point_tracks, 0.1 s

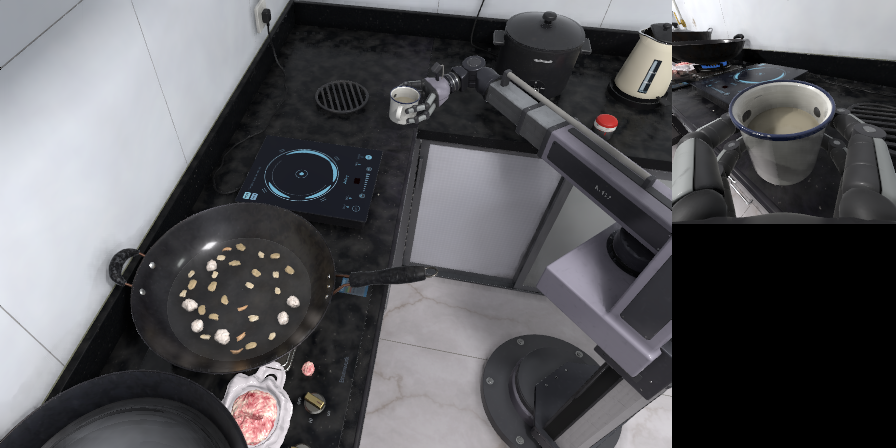R 199 -351 1444, -89 45 -8, -41 -70 59, 70, tips 18 -44 146, 18 42 147, -18 44 146, -18 -45 146. Camera 974, -2 -64 -77
0: (436.3, 88.5, 1.454)
1: (408.8, 114.1, 1.418)
2: (394.2, 97.5, 1.471)
3: (0.018, -0.044, 0.146)
4: (0.018, 0.042, 0.147)
5: (-0.018, 0.044, 0.146)
6: (-0.018, -0.045, 0.146)

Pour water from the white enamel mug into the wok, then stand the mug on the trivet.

0: (436.4, 88.6, 1.454)
1: (407.6, 112.8, 1.422)
2: (395.4, 98.9, 1.466)
3: (0.018, -0.011, 0.139)
4: (0.018, -0.009, 0.127)
5: (-0.018, -0.009, 0.127)
6: (-0.018, 0.010, 0.127)
